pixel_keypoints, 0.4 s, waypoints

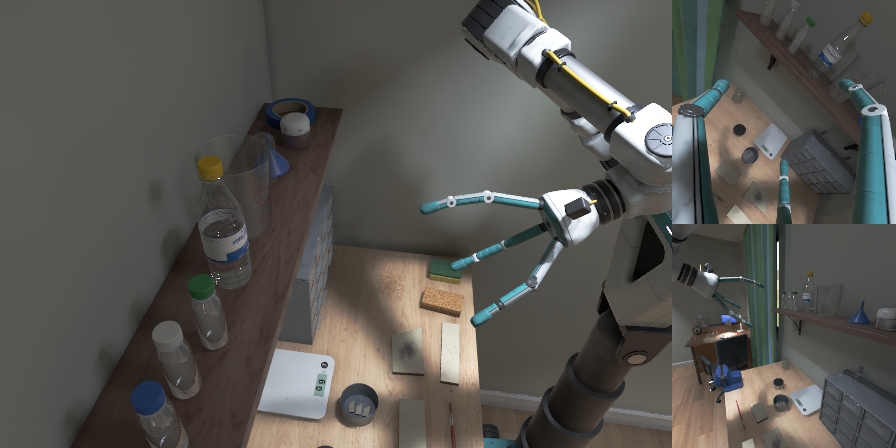R 175 60 719, -89 41 21, -18 -73 66, 175, tips 0 -96 200, 83 48 200, -83 48 200. Base. Camera 1089, 0 -75 -66

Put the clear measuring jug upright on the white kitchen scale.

R615380455578539515518382452 B500500500
